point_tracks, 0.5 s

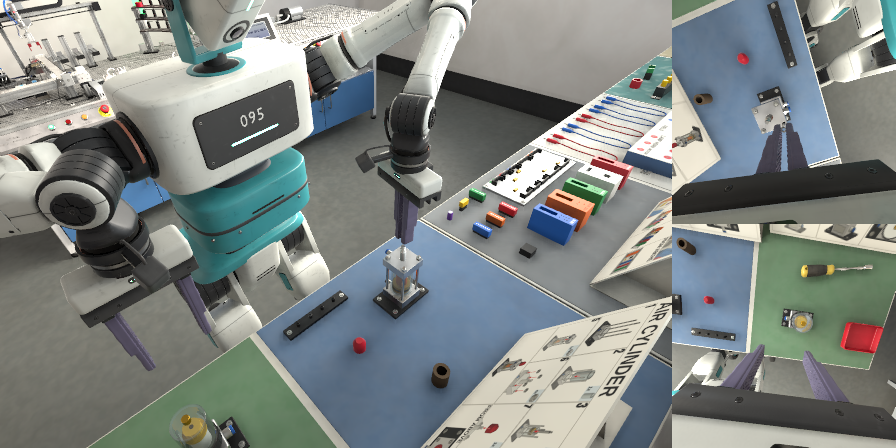R -224 163 530, 7 76 65, -76 46 -46, 71. L 140 21 774, 7 76 65, -48 -54 69, 9. Base. Camera 684, -7 -76 -65
0: (140.4, 283.3, 0.452)
1: (204.8, 320.8, 0.551)
2: (142.3, 360.1, 0.509)
10: (406.4, 185.1, 0.696)
11: (399.0, 229.4, 0.784)
12: (407.7, 237.5, 0.764)
base: (0.000, 0.000, 0.000)

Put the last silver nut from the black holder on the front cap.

0: (140.1, 283.4, 0.452)
1: (204.6, 320.8, 0.551)
2: (142.0, 360.1, 0.509)
10: (406.4, 187.0, 0.698)
11: (400.1, 232.4, 0.783)
12: (406.5, 237.7, 0.769)
